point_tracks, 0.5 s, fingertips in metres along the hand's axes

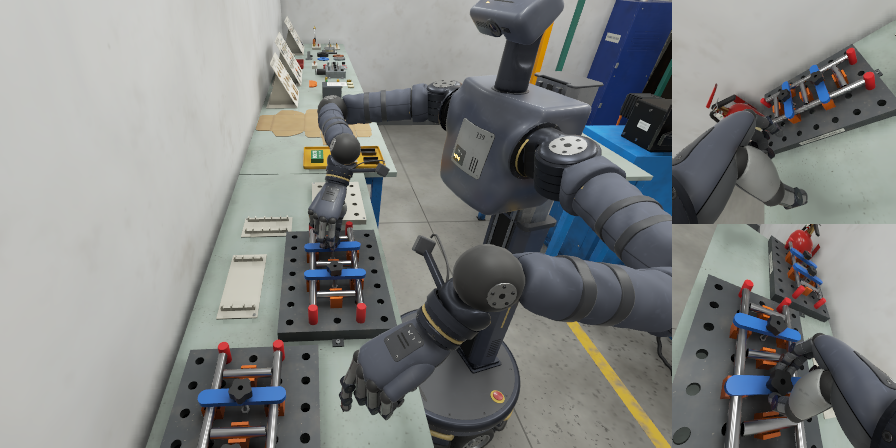R -8 39 913, -2 82 57, -39 52 -76, 28, tips 15 25 124, 24 68 125, 6 68 125, -10 40 65, -21 39 58. L 59 228 502, -1 82 57, 95 -16 26, 54, tips 15 0 124, 15 -94 126, 6 -43 74, -10 -40 66, -22 -39 59. Base. Camera 1504, 1 -82 -57
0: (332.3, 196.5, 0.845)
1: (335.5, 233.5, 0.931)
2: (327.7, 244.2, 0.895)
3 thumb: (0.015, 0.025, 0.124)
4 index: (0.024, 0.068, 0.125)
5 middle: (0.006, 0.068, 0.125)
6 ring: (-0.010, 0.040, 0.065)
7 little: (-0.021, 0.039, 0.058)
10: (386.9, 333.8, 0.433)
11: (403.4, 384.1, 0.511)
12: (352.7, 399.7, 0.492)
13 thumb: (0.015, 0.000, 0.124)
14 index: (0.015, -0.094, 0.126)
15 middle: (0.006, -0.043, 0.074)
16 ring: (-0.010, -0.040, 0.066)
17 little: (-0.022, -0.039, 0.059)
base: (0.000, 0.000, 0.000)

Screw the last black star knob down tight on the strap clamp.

0: (332.4, 196.7, 0.845)
1: (336.4, 236.3, 0.922)
2: (327.2, 241.5, 0.904)
3 thumb: (0.017, 0.049, 0.116)
4 index: (0.022, 0.055, 0.122)
5 middle: (0.006, 0.054, 0.120)
6 ring: (-0.010, 0.040, 0.059)
7 little: (-0.020, 0.039, 0.054)
10: (387.0, 333.8, 0.433)
11: (403.5, 384.1, 0.511)
12: (352.9, 399.6, 0.492)
14 index: (0.015, -0.095, 0.126)
15 middle: (0.006, -0.044, 0.074)
17 little: (-0.021, -0.039, 0.059)
